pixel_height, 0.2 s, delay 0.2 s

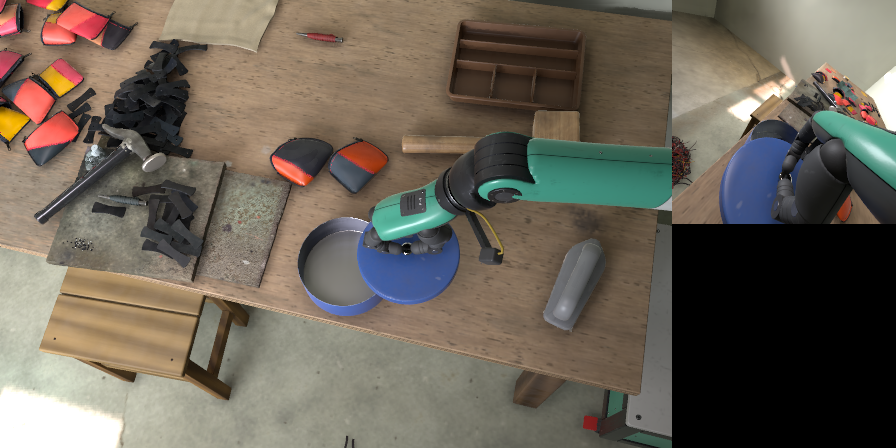R -2 986 382, 1 100 0, -100 1 10, 4, tips 24 40 134, 27 71 136, 8 56 80. Camera 1105, -10 91 40, 99 11 0

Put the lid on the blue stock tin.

R347246118500500501496t501508497i502492496m500500500
